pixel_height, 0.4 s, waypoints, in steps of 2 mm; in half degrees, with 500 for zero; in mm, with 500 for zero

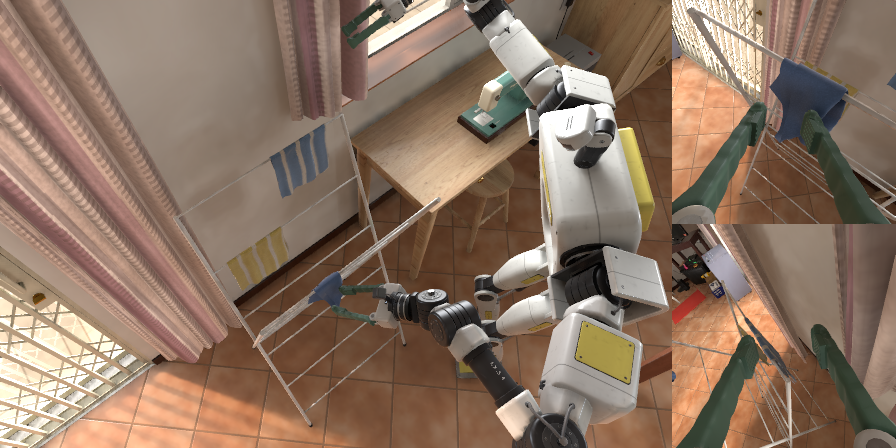R 11 887 1165, -82 50 -28, -21 19 96, 60. L -24 1144 466, -84 46 29, 33 0 94, 40. Camera 2408, -3 85 52, 100 4 0

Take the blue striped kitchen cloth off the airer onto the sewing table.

R349036759500500501500 L343302632499500500500
